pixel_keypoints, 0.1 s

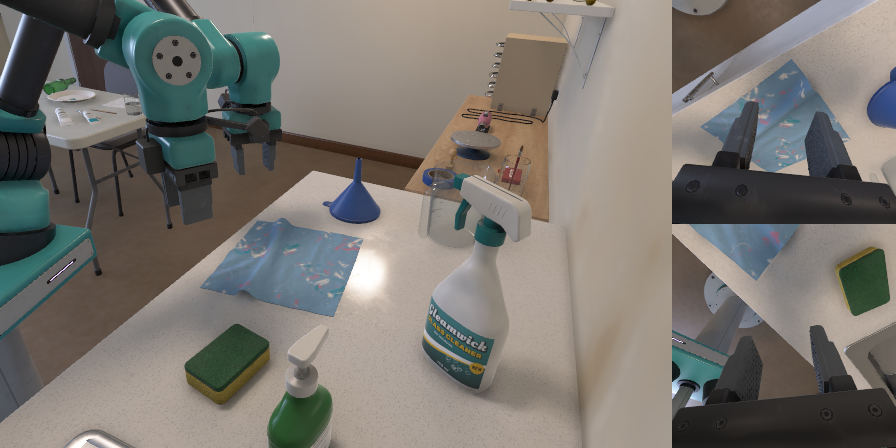R -198 -27 578, -5 86 50, 61 43 -66, 48. L -156 -115 820, -5 86 51, 88 -20 43, 47. Camera 1373, 5 -86 -51

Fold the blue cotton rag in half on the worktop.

R345360557344472542368495561 L414329514432419506402423519
